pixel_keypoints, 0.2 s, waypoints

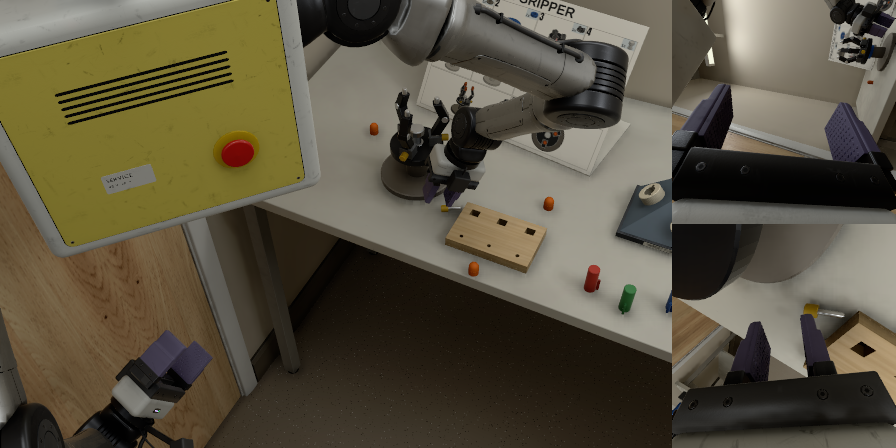R 197 -57 1453, -30 64 71, 95 15 27, 33. L -214 179 1075, 65 -75 10, 18 29 94, 94. Base. Camera 1100, -9 -67 -73

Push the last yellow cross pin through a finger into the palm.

R620385499588458497612450502 L292785500 B500500500
